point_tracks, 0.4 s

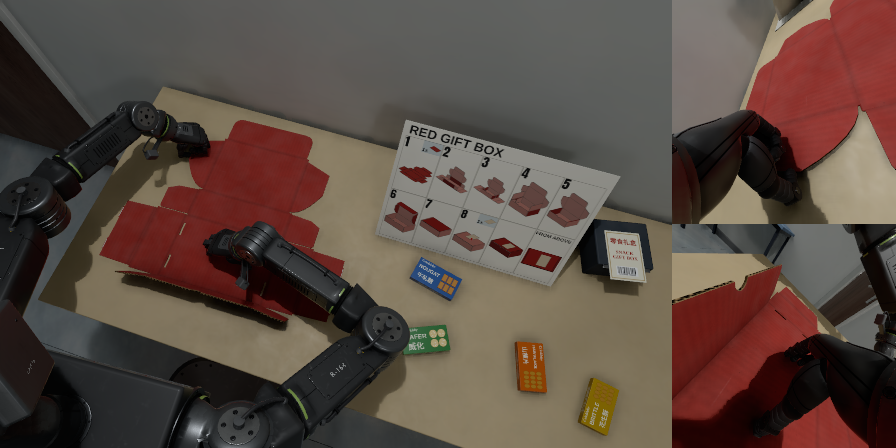R -251 82 1068, -3 38 93, -93 -35 11, 81, tips 13 -12 102, 17 89 104, 3 90 105, -10 90 102, -24 88 86. L -356 -180 1192, -5 41 91, -96 23 -16, 6, tips 12 -14 91, 16 -27 66, 5 -37 62, -8 -34 55, -18 -33 50. Base. Camera 1027, 0 -39 -92
0: (216.7, 240.8, 0.957)
1: (247.2, 265.9, 1.062)
2: (208.3, 250.6, 1.074)
3: (0.013, -0.012, 0.102)
4: (0.017, 0.089, 0.104)
5: (0.003, 0.090, 0.105)
6: (-0.010, 0.090, 0.102)
7: (-0.024, 0.088, 0.086)
10: (187.3, 126.3, 1.082)
11: (193.5, 154.9, 1.190)
12: (203.4, 152.9, 1.194)
13: (0.012, -0.014, 0.091)
14: (0.016, -0.027, 0.066)
15: (0.005, -0.037, 0.062)
16: (-0.008, -0.034, 0.055)
17: (-0.018, -0.033, 0.050)
base: (0.000, 0.000, 0.000)

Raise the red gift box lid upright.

0: (217.3, 241.8, 0.965)
1: (248.0, 267.1, 1.069)
2: (209.5, 252.0, 1.082)
3: (0.013, -0.008, 0.103)
4: (0.018, 0.089, 0.105)
5: (0.003, 0.090, 0.107)
7: (-0.024, 0.088, 0.085)
10: (187.3, 123.2, 1.070)
11: (193.8, 152.3, 1.178)
12: (203.2, 150.5, 1.182)
13: (0.013, -0.016, 0.090)
14: (0.017, -0.027, 0.066)
16: (-0.009, -0.034, 0.055)
